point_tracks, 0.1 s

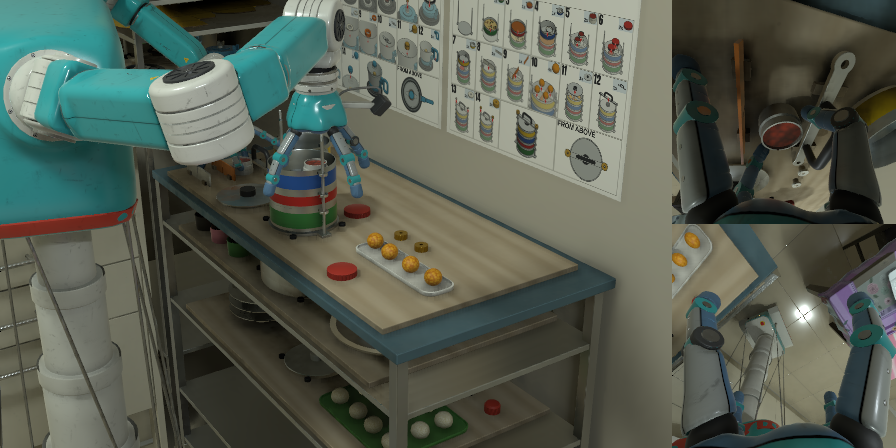R -24 -64 1328, 2 92 39, -78 26 -57, 126, tips 0 -83 117, 83 0 117, 0 83 117, -83 0 117. L -211 -143 2162, 29 88 37, 6 -40 91, 54, tips 0 33 123, 96 0 109, 0 -34 123, -96 0 108. Base. Camera 750, -2 -92 -39
0: (314.9, 93.2, 1.282)
1: (357.6, 165.5, 1.370)
2: (274.6, 189.7, 1.287)
3: (0.000, -0.083, 0.117)
4: (0.083, 0.000, 0.117)
5: (0.000, 0.083, 0.117)
6: (-0.083, 0.000, 0.117)
10: (224.1, 110.5, 2.118)
11: (244.0, 154.2, 2.196)
12: (239.0, 165.3, 2.128)
13: (0.000, 0.033, 0.123)
14: (0.096, 0.000, 0.109)
15: (0.000, -0.034, 0.123)
16: (-0.096, 0.000, 0.108)
base: (0.000, 0.000, 0.000)

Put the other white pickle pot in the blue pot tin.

0: (315.1, 93.1, 1.282)
1: (357.7, 165.5, 1.370)
2: (274.8, 189.7, 1.287)
10: (224.1, 110.4, 2.118)
11: (243.8, 154.7, 2.192)
12: (239.3, 164.6, 2.132)
13: (0.000, 0.025, 0.123)
14: (0.097, 0.000, 0.109)
15: (0.000, -0.026, 0.123)
16: (-0.097, 0.000, 0.108)
